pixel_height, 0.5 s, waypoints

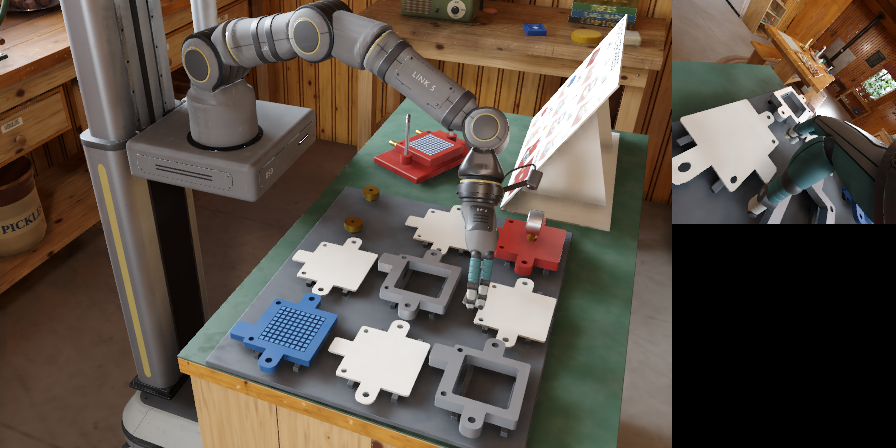R 205 603 764, 2 100 -1, -23 -1 -97, 81, tips 13 -11 103, 17 88 105, 3 89 105. Base. Camera 657, 0 55 84, 100 1 0

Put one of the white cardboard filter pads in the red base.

R474280054500519503500t500500500i500501500m500501500
